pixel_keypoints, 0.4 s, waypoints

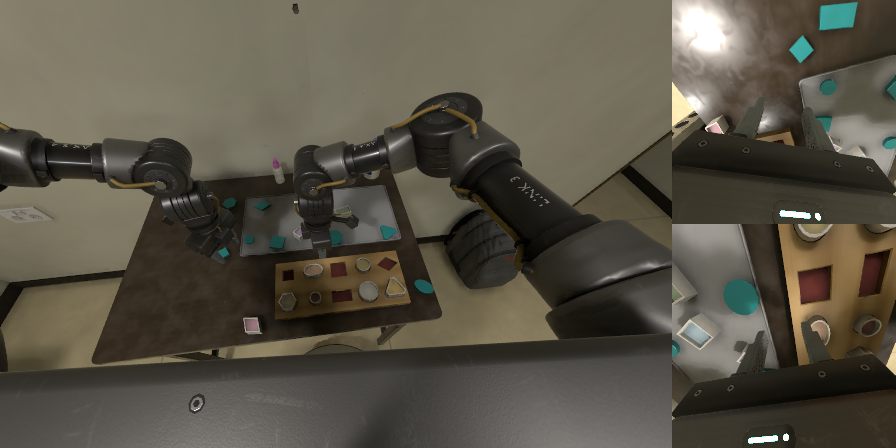R -43 65 696, 0 55 83, 18 82 -54, 47. L -292 70 649, 0 55 83, 36 -78 51, 52. Base. Camera 689, 0 -56 -83

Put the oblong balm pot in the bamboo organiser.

R505438642500465619507488628 L372501500 B500500500
